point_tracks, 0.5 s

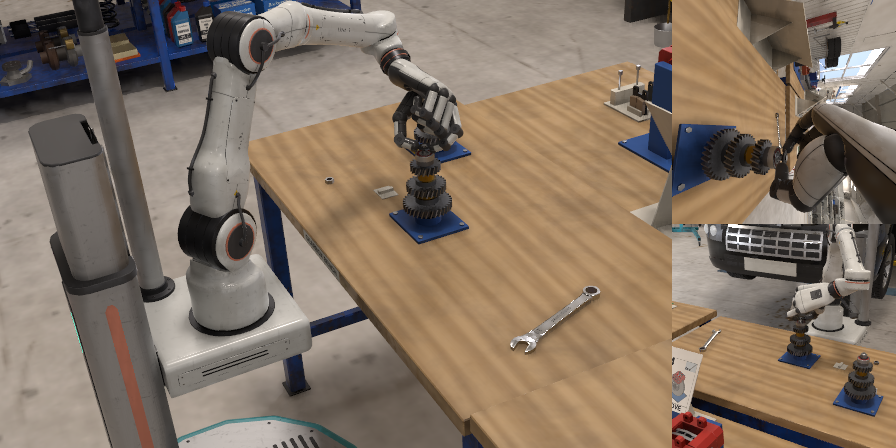R 178 -146 1865, -15 97 -19, 91 7 -41, 10, tips 24 44 154, 25 87 156, 9 63 92, -14 60 82, -31 59 74. Base. Camera 998, -10 -86 -50
0: (430.2, 96.1, 1.887)
1: (415.5, 151.4, 1.871)
2: (429.2, 151.9, 1.859)
3: (0.024, 0.044, 0.154)
4: (0.025, 0.087, 0.156)
5: (0.009, 0.063, 0.092)
6: (-0.014, 0.060, 0.082)
7: (-0.031, 0.059, 0.074)
base: (0.000, 0.000, 0.000)

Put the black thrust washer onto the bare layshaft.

0: (429.9, 97.3, 1.888)
1: (415.0, 152.6, 1.872)
2: (429.0, 153.1, 1.859)
3: (0.024, 0.043, 0.154)
7: (-0.030, 0.059, 0.074)
